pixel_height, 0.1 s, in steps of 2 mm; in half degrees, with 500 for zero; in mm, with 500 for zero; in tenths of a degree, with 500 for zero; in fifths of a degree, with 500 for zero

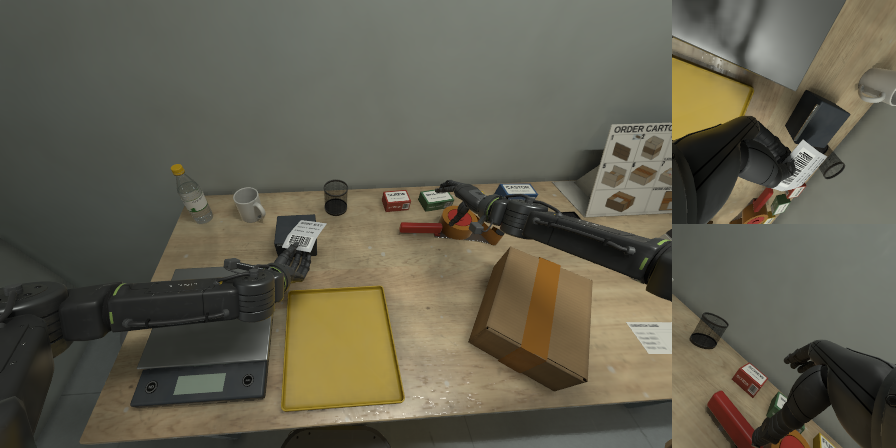R 297 507 509, -27 88 39, -25 -45 85, 81, tips 13 -11 103, 17 88 105, 3 90 105, -10 90 102, -24 88 86. L -97 515 377, 31 0 95, 0 -100 0, 0, tips 13 -35 103, 18 -46 107, 5 -44 107, -10 -54 102, -23 -54 93. Base. Head 0 49. Camera 1559, 0 75 66, 100 0 0

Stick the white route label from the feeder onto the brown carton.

R445205526t500501500i500502500m500500500r500500500l500501499 L297246532500503500500t500498499i500498500m500501499r500500500l500500500 B500500500 E500500
